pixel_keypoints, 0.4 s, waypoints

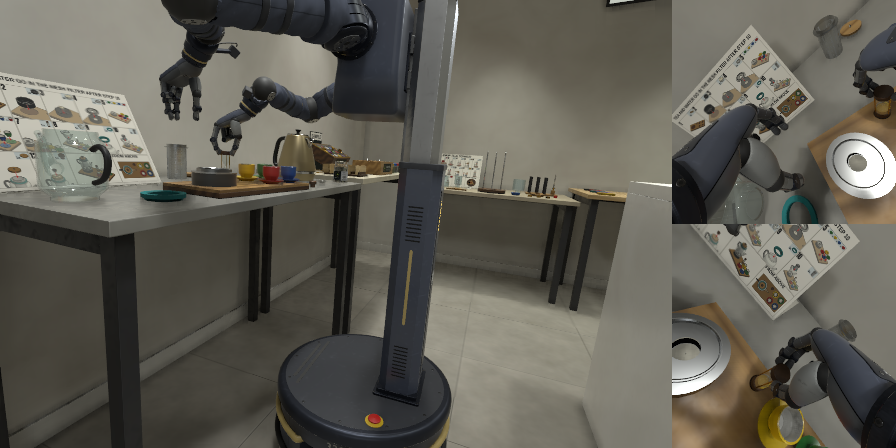R -340 -226 1144, -10 98 19, -99 -11 6, 23, tips 15 28 124, 24 66 125, 6 66 125, -10 43 56, -22 42 51. L -392 -282 954, -7 98 19, 87 15 -47, 69, tips 15 -5 125, 24 -88 125, 6 -89 126, -10 -40 66, -21 -39 60. Base. Camera 931, 7 -98 -19

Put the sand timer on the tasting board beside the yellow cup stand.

R392336501395396502386394501t501512496i499495499m499493498r500500500l501499500 L348263500362337498337336502t500500500i500499500m500500500r500500499l500500500
